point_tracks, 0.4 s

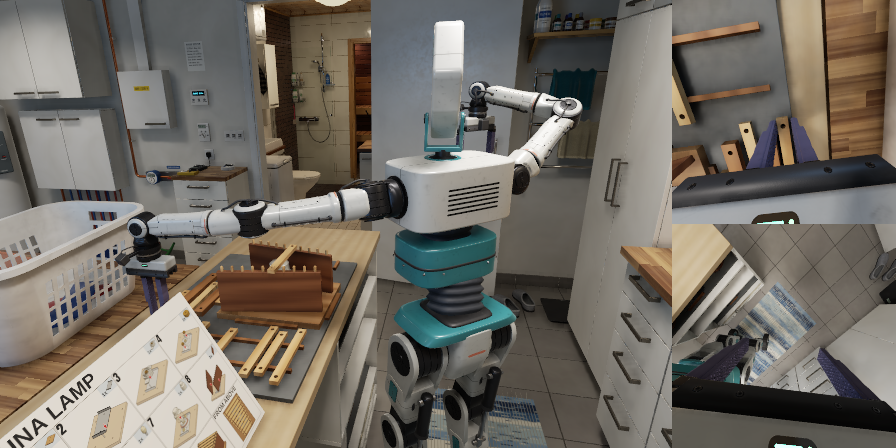R 522 -235 1614, 3 94 33, 91 -16 38, 128. L -502 247 1218, 4 94 33, -97 -5 24, 26. Base. Camera 647, -3 -94 -33
0: (475.5, 128.6, 1.575)
1: (457.4, 163.0, 1.585)
2: (488.2, 158.8, 1.642)
10: (151.4, 271.4, 1.179)
11: (151.7, 308.7, 1.224)
12: (165.9, 310.3, 1.213)
base: (0.000, 0.000, 0.000)

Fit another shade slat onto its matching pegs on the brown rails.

0: (475.4, 128.7, 1.575)
1: (457.4, 163.1, 1.586)
2: (488.1, 158.9, 1.642)
10: (151.0, 269.3, 1.177)
11: (153.9, 307.1, 1.220)
12: (163.1, 308.0, 1.213)
